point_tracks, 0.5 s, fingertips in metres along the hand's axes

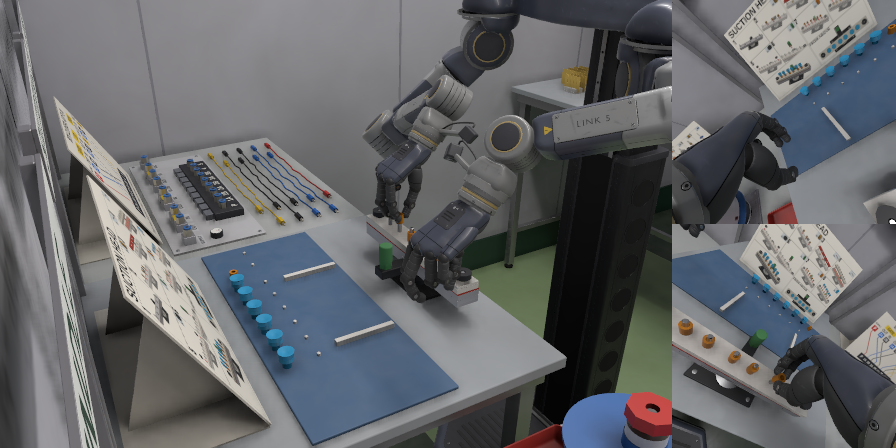R 124 -21 1182, 3 89 45, -90 22 -38, 6, tips 15 35 124, 24 56 125, 6 57 125, -10 43 56, -22 42 51. L 145 93 906, 3 89 45, 90 -22 37, 38, tips 14 -20 125, 24 -73 126, 6 -73 125, -10 -40 66, -21 -39 59. Base. Camera 625, -3 -89 -45
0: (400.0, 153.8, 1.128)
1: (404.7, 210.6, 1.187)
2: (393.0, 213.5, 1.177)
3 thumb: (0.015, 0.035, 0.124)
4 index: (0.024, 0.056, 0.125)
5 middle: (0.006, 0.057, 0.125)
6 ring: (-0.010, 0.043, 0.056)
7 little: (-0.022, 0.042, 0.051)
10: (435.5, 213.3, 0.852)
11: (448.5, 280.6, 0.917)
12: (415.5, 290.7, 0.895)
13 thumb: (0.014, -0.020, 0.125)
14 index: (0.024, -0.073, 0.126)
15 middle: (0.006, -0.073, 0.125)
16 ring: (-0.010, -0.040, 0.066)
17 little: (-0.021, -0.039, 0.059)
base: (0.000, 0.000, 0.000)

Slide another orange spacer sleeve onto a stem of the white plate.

0: (400.2, 159.5, 1.133)
1: (403.5, 216.2, 1.190)
2: (394.7, 218.4, 1.183)
3 thumb: (0.016, 0.045, 0.121)
4 index: (0.023, 0.052, 0.124)
5 middle: (0.006, 0.052, 0.123)
10: (435.6, 213.3, 0.852)
11: (448.6, 280.6, 0.917)
12: (415.5, 290.8, 0.895)
13 thumb: (0.015, -0.020, 0.125)
15 middle: (0.006, -0.074, 0.125)
